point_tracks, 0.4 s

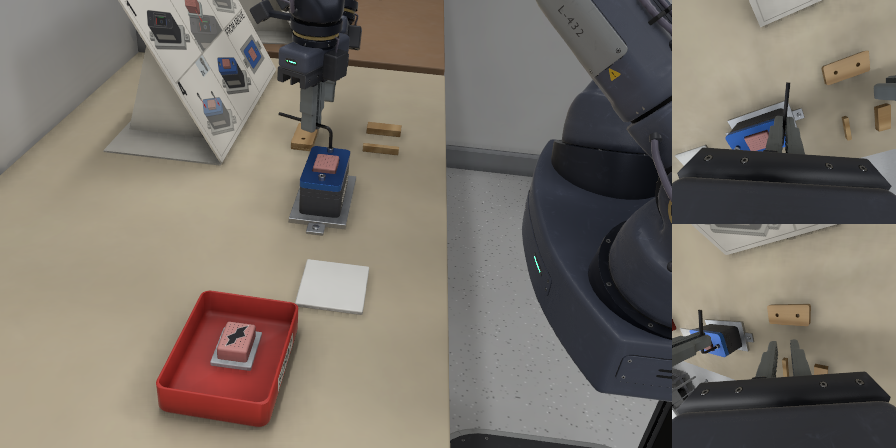R -14 -216 1144, -11 98 14, 8 -13 99, 18. L -36 -150 1005, -7 83 56, 53 -44 72, 4. Base. Camera 521, 6 -84 -54
0: (334.2, 19.2, 1.127)
1: (325.5, 92.5, 1.125)
2: (327.6, 93.8, 1.163)
10: (314.5, 40.2, 0.939)
11: (314.8, 117.6, 1.014)
12: (305.7, 123.0, 0.997)
base: (0.000, 0.000, 0.000)

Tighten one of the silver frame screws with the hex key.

10: (315.9, 40.4, 0.940)
11: (315.1, 117.9, 1.015)
12: (307.0, 122.3, 1.001)
